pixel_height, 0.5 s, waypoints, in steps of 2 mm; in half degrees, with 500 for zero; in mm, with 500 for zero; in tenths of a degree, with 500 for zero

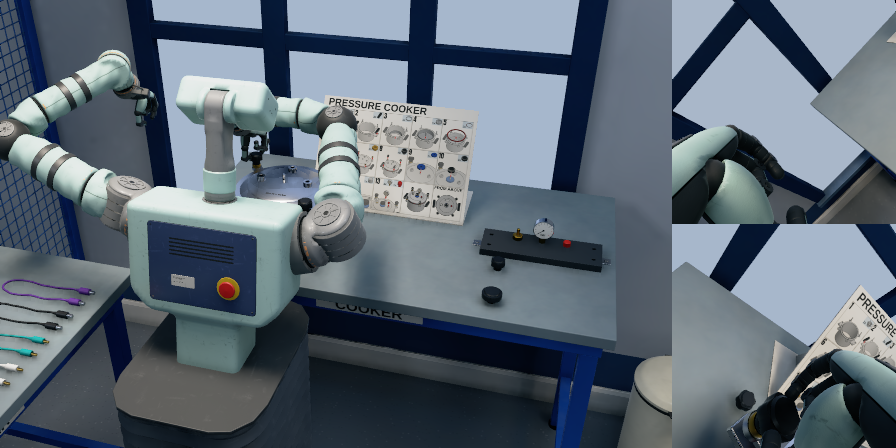R -214 893 1794, 0 100 0, 65 0 76, 19, tips 14 18 91, 14 61 91, 5 38 53. L -487 808 1831, 0 100 0, -28 0 -96, 18, tips 14 -18 91, 14 -60 92, 5 -37 63. Base. Camera 1924, -1 52 85, 100 1 0

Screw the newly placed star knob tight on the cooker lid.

R255157516501543499503t500498500i500502500m500500500 L148122558500500500500t499500500i500500500m500500500 B500500500
